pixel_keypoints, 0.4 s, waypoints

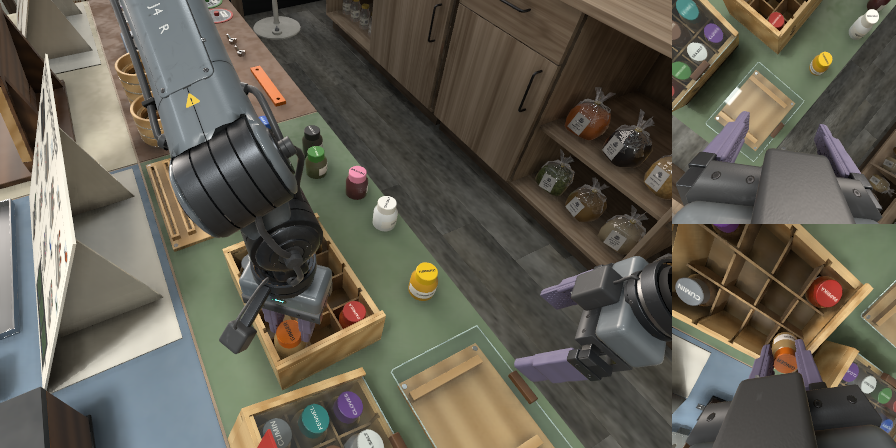R -58 133 563, -2 63 77, 96 23 -17, 33. L 239 122 484, -37 40 84, 54 -64 54, 94. Base. Camera 1415, 1 -64 -77

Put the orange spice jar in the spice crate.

R451581512450649505465655515 L810621500 B500500500
